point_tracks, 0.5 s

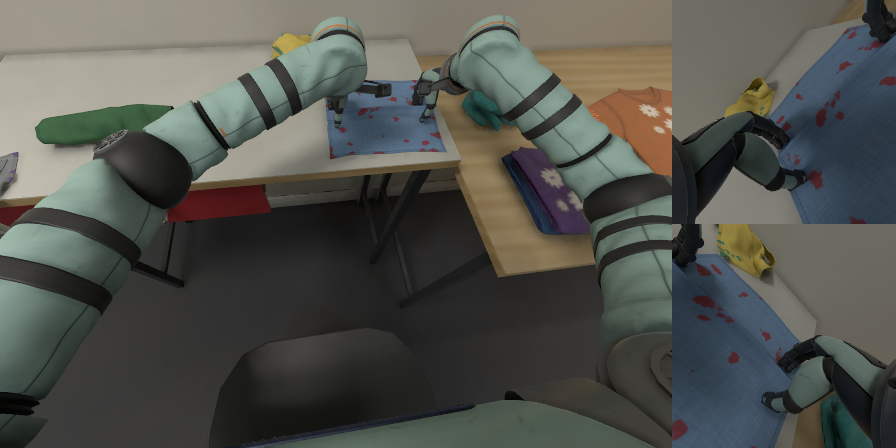R 192 -260 560, -4 42 91, -10 -90 41, 41, tips 13 14 104, 18 68 105, 3 68 105. L 0 -243 545, -3 43 90, 11 90 -42, 43, tips 13 -12 104, 18 -67 105, 3 -67 105. Base. Head -8 50. Camera 1245, 3 -44 -90
0: (442.6, 53.5, 0.451)
1: (422.9, 118.4, 0.547)
2: (416.3, 99.3, 0.573)
3: (0.013, 0.014, 0.104)
4: (0.018, 0.068, 0.105)
5: (0.003, 0.068, 0.105)
10: (337.1, 56.7, 0.437)
11: (336.5, 123.3, 0.532)
12: (333.5, 103.1, 0.558)
13: (0.013, -0.012, 0.104)
14: (0.018, -0.067, 0.105)
15: (0.003, -0.067, 0.105)
base: (0.000, 0.000, 0.000)
head: (-0.139, 0.872)

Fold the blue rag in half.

0: (441.4, 56.9, 0.456)
1: (420.1, 114.7, 0.560)
2: (417.5, 107.0, 0.570)
3: (0.015, 0.041, 0.098)
4: (0.017, 0.049, 0.102)
5: (0.003, 0.059, 0.104)
10: (337.1, 59.1, 0.441)
11: (335.4, 117.7, 0.545)
12: (334.5, 111.2, 0.553)
13: (0.015, -0.045, 0.095)
14: (0.018, -0.047, 0.101)
15: (0.003, -0.056, 0.103)
